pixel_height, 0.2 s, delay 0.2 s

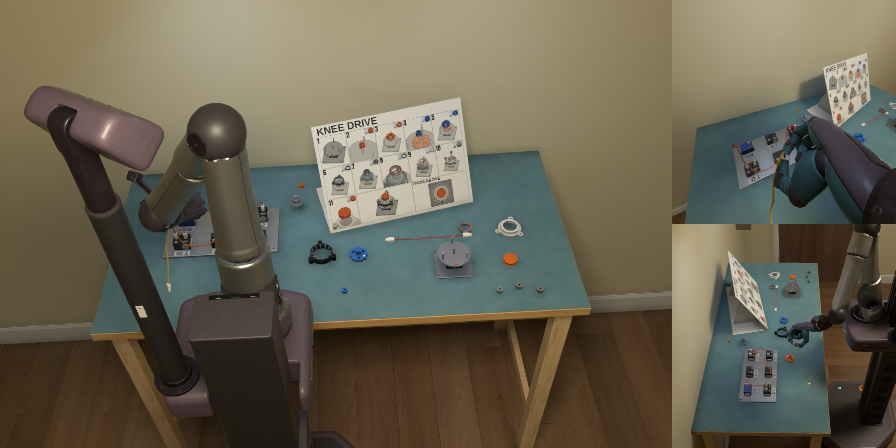R -458 1167 1182, -42 82 38, 67 0 75, 0, tips 17 35 106, 19 54 108, 7 45 63, -10 42 56, -22 42 51. Base. Camera 1429, -5 72 69, 100 7 0

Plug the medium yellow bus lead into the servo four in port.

R172216230508498506501t502512494i502489494m500500500r500500500l501499500 B500500500
